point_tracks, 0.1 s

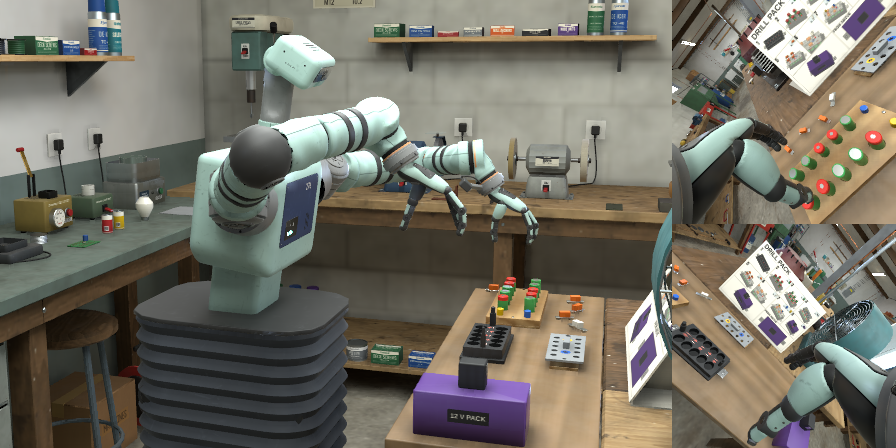R 165 5 1510, 0 98 18, 95 6 -31, 81, tips 13 -10 103, 18 89 104, 3 90 105. L 391 32 1953, 0 98 18, -95 -6 31, 62, tips 13 -3 104, 18 -77 106, 4 -77 105. Base. Camera 542, 0 -98 -18
0: (432.3, 156.5, 1.487)
1: (402.4, 224.3, 1.525)
2: (460.0, 227.8, 1.494)
3: (0.013, -0.010, 0.103)
4: (0.018, 0.089, 0.104)
5: (0.003, 0.090, 0.105)
10: (513.0, 184.0, 1.931)
11: (492.5, 236.4, 1.966)
12: (529.8, 238.7, 1.941)
13: (0.013, -0.003, 0.104)
14: (0.018, -0.077, 0.106)
15: (0.004, -0.077, 0.105)
base: (0.000, 0.000, 0.000)

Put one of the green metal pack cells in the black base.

0: (432.5, 156.8, 1.487)
1: (402.6, 224.7, 1.524)
2: (460.2, 228.1, 1.493)
10: (513.2, 183.9, 1.930)
11: (494.3, 236.4, 1.964)
12: (528.3, 238.4, 1.941)
13: (0.013, -0.005, 0.104)
14: (0.018, -0.076, 0.106)
15: (0.004, -0.076, 0.105)
base: (0.000, 0.000, 0.001)
